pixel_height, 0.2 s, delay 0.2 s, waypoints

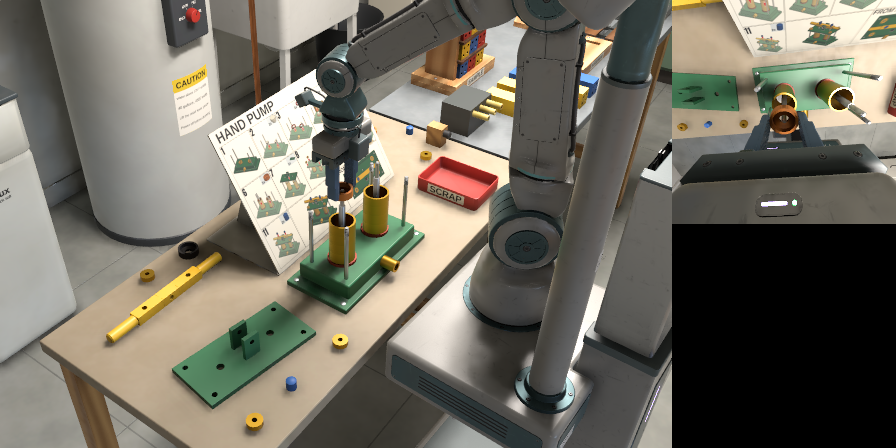R 10 754 1078, 0 100 0, 60 0 80, 39. Base. Camera 965, 0 61 79, 100 0 0

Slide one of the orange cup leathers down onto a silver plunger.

R341190200499500500498 B500500501
